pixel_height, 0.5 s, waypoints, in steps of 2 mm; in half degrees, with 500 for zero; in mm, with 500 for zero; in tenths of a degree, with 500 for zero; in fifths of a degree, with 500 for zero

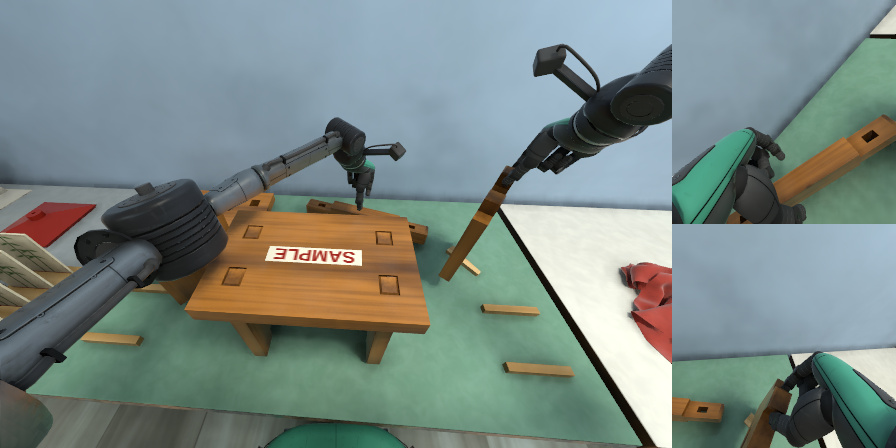R 332 249 385, -24 96 17, 63 2 78, 13, tips 15 27 124, 15 66 125, 7 45 62, -10 43 56, -22 42 51. L 77 407 515, 3 99 -13, -37 -11 -92, 42, tips 15 -8 124, 15 -85 125, 7 -44 74, -10 -40 66, -21 -39 60. Base. Head 0 39. Camera 1330, 0 70 71, 100 0 0

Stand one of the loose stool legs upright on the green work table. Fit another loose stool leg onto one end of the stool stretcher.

R511173542500500501487t506536484i506468487m500500500r500500500l501500501 L365205448501499500500t500500500i500500500m500500500r500500500l500499499
